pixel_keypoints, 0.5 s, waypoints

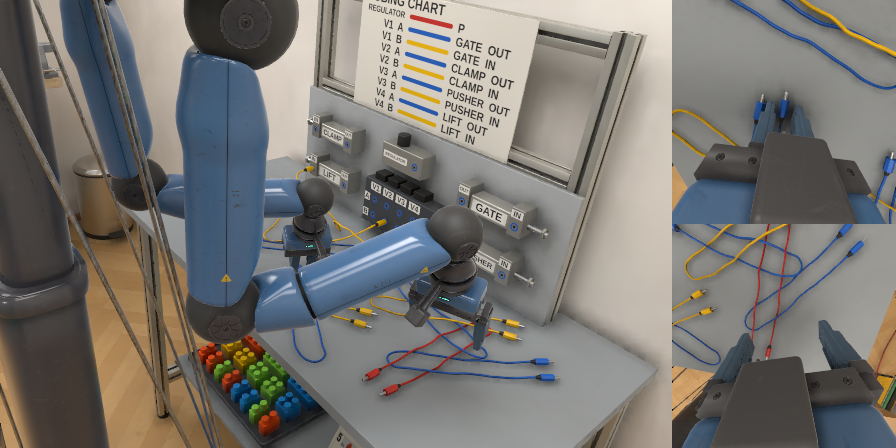R 181 167 926, 10 69 71, 86 30 -41, 94. L -75 96 1252, -16 66 73, 97 -5 26, 26. Base. Camera 702, 8 -88 -48

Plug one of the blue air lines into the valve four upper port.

R614583500 L471512501469564498461565503 B500500500
